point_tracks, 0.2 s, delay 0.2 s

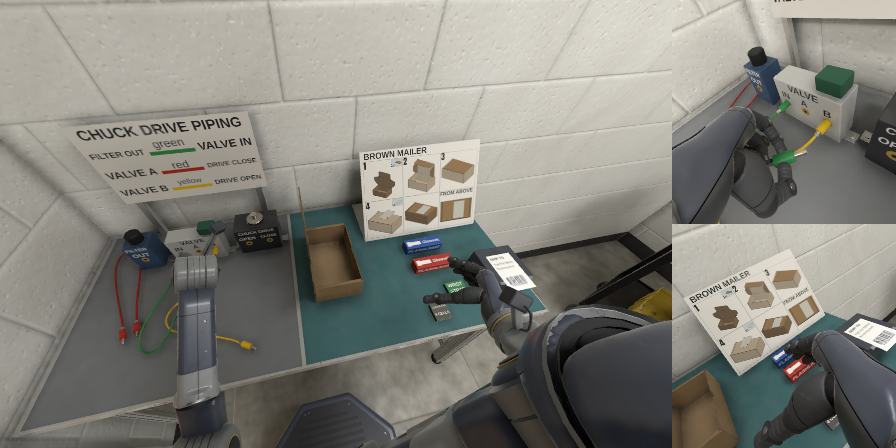R 226 119 515, -59 1 81, 66 -57 49, 96, tips 15 -12 123, 21 106 124, 4 106 125, -13 107 122, -28 104 102. L -350 123 665, 7 35 93, 96 25 -16, 2, tips 17 -34 105, 20 -58 108, 7 -45 63, -10 -41 57, -22 -42 51. Base. Camera 675, 0 -67 -74
0: (506.6, 291.1, 0.418)
1: (428.2, 298.3, 0.486)
2: (452.5, 261.2, 0.543)
3: (0.015, -0.012, 0.123)
4: (0.021, 0.106, 0.124)
5: (0.004, 0.106, 0.125)
6: (-0.013, 0.107, 0.122)
7: (-0.028, 0.104, 0.102)
10: (178.8, 258.5, 0.553)
11: (211.5, 268.8, 0.663)
12: (204.7, 266.6, 0.667)
13: (0.017, -0.034, 0.105)
14: (0.020, -0.058, 0.108)
15: (0.007, -0.045, 0.063)
16: (-0.010, -0.041, 0.057)
17: (-0.022, -0.042, 0.051)
base: (0.000, 0.000, 0.000)

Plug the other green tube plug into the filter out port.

0: (506.4, 291.0, 0.418)
1: (428.1, 298.2, 0.486)
2: (452.4, 261.1, 0.543)
10: (159.3, 258.6, 0.547)
11: (189.5, 269.0, 0.659)
12: (181.9, 268.7, 0.658)
13: (0.019, -0.041, 0.102)
14: (0.020, -0.049, 0.103)
15: (0.007, -0.046, 0.062)
16: (-0.010, -0.042, 0.056)
17: (-0.021, -0.042, 0.051)
